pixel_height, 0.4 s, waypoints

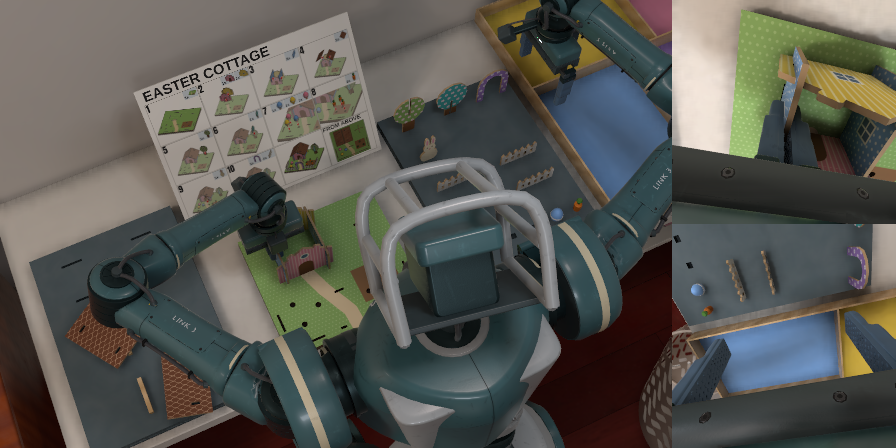R 316 1367 1031, 0 100 0, -41 0 91, 110. L -175 1552 776, 0 100 0, 91 0 41, 3. Base. Camera 1614, -4 88 47, 100 4 0

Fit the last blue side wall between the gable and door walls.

R542073246 L276254051500500500497 B500500500
